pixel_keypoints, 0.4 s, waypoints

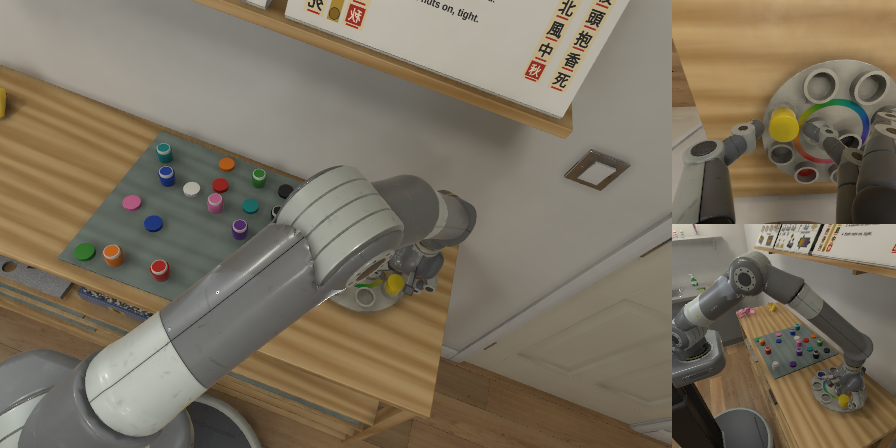R 146 134 985, -20 52 83, -90 -43 5, 52, tips 0 -39 176, 30 121 161, 0 36 178, -30 121 161. Base. Camera 926, 19 -53 -82

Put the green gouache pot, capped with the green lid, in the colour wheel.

R580540477577587479546565479t500500500i500504497m500500500r500504497 B500500500
